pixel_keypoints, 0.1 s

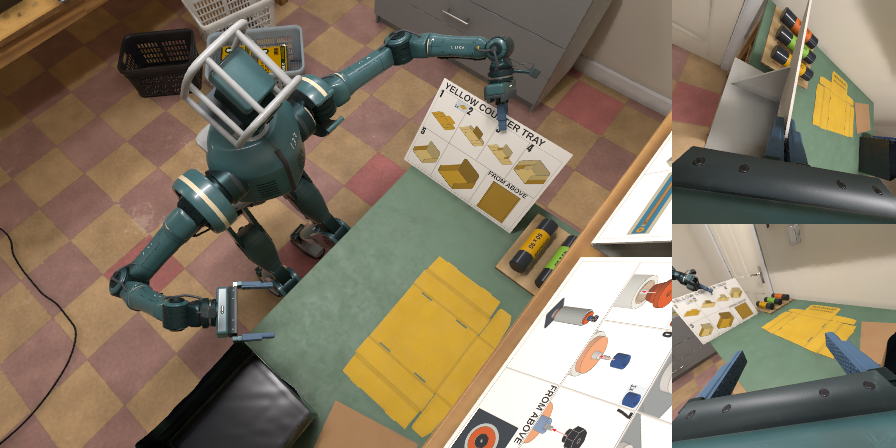R -162 206 1022, 98 -1 22, 10 90 -42, 110. L 479 -281 1219, 18 92 33, -60 37 -70, 3. Base. Camera 2038, -4 -43 -90

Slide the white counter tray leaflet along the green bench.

R381630500 L663287500664353503665352498 B500500500
